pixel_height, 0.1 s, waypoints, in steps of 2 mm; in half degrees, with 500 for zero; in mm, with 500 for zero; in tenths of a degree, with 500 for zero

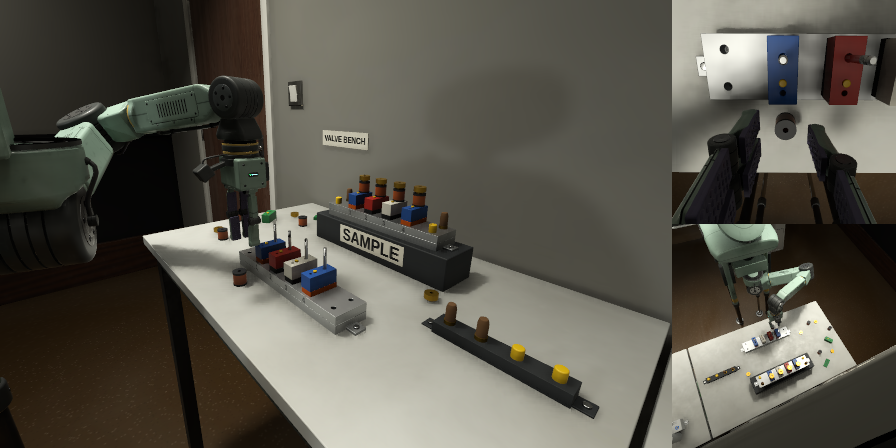R -170 223 610, 0 100 0, 65 0 -76, 40. Base. Camera 1175, 0 32 95, 100 -1 0

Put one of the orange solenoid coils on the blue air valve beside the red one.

R237243467500500500500 B500500500
